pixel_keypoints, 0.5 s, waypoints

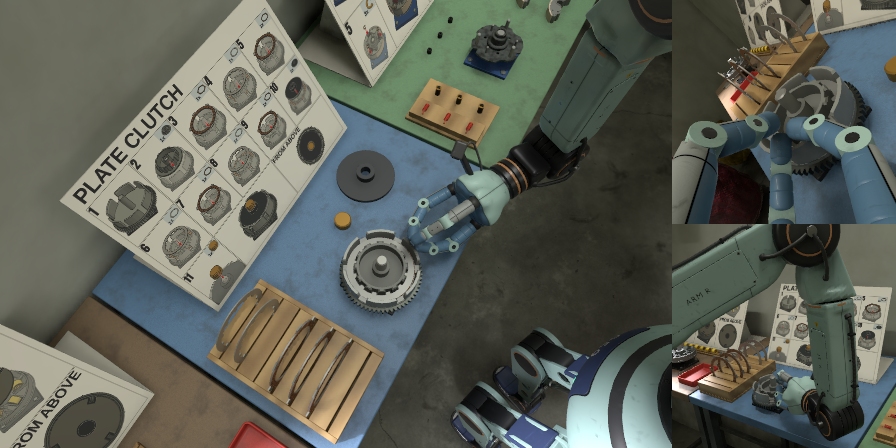R 127 21 708, -83 55 0, 3 5 100, 6, tips 0 -12 146, 6 7 145, -11 4 146. Base. Camera 747, -6 -41 -91

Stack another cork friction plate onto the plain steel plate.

R647453501584516497582517504t500499501i505500502m500503501
